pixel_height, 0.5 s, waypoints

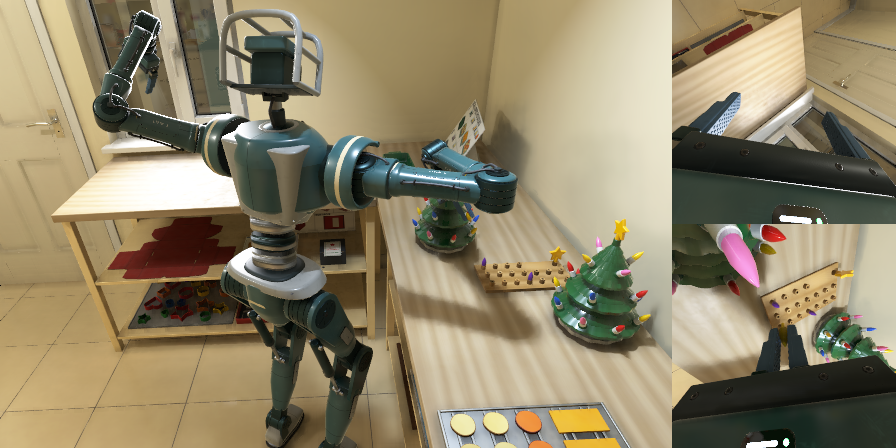R 351 651 1121, 47 86 -19, 88 -47 2, 11. L -663 296 1490, -51 77 39, -66 -64 40, 110. Base. Camera 835, -2 51 86, 100 5 0

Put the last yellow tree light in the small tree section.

R434189224515533483497 L136076538 B500500500
